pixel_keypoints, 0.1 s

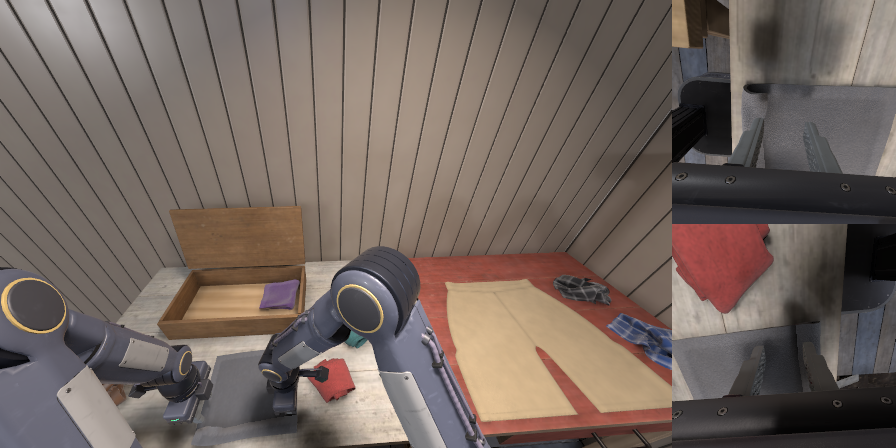R -118 461 593, 0 83 56, 7 56 -82, 39. L -344 470 578, 0 83 56, -8 -56 83, 42. Base. Camera 797, 0 -83 -56

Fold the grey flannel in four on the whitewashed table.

R450704548457715546455757538 L356715549376728542367767545 B500500500
